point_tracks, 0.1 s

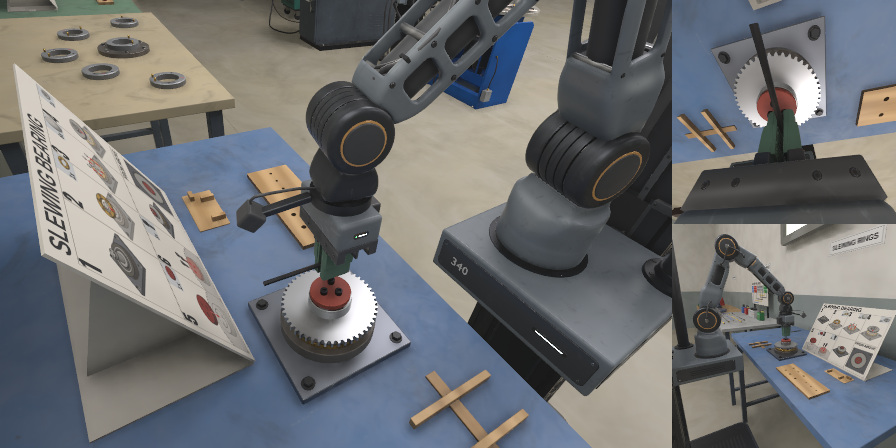R -5 51 515, -9 77 63, -49 -58 65, 5. Base. Camera 482, 8 -77 -63
0: (340.9, 184.2, 0.440)
1: (336.1, 269.3, 0.507)
2: (326.8, 256.7, 0.523)
base: (0.000, 0.000, 0.000)

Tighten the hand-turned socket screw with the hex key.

0: (340.9, 184.2, 0.440)
1: (337.9, 267.0, 0.511)
2: (325.5, 259.0, 0.520)
